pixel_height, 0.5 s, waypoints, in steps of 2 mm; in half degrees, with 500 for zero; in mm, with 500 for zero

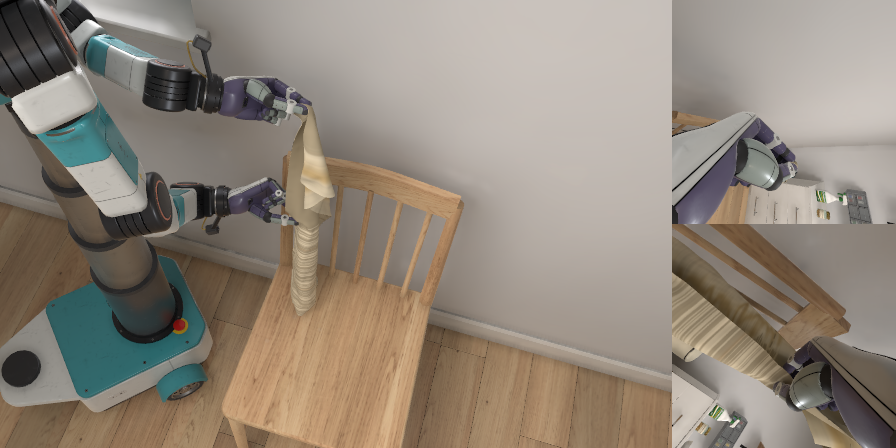R -45 1298 724, 80 0 -60, 60 0 80, 0, tips 17 47 121, 23 60 122, 6 51 124, -8 29 64, -17 30 57. L -25 952 739, 86 -7 -50, -45 -56 -70, 0, tips 17 -40 123, 23 -52 120, 8 -49 124, -8 -28 64, -17 -31 56. Camera 2142, 3 88 48, 100 -3 0

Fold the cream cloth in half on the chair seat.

R297211435521503493500t501517491i499495499m499488493r500500499l500500501 L299116591500505500500t501478490i498508497m497511494r500500499l500500501
